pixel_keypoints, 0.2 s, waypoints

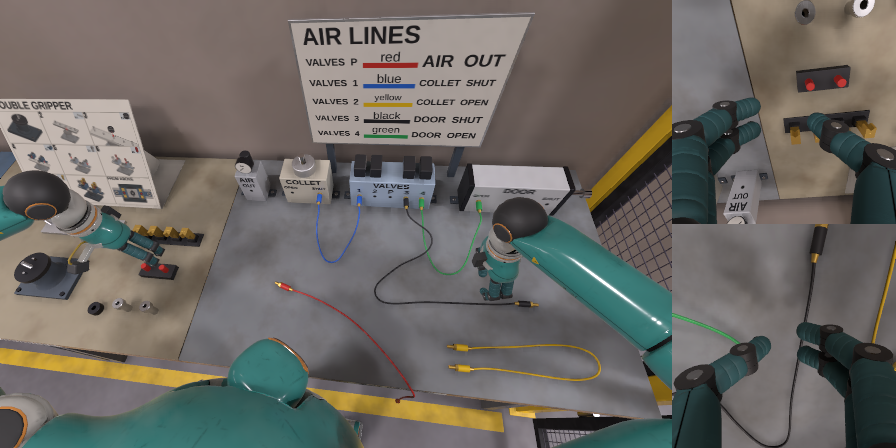R 317 119 673, 18 53 83, 11 83 -55, 22, tips 0 -20 145, 12 19 146, -12 19 147. L -408 62 674, 11 44 89, -95 -20 22, 40, tips 0 29 145, 12 -28 147, -12 -28 146. Base. Camera 732, -8 -53 -85

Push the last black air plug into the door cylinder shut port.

R680554502661579499665604504t500500500i500500500m500500500 L264505501297539499318546500t500500500i500499500m500500500 B500500500
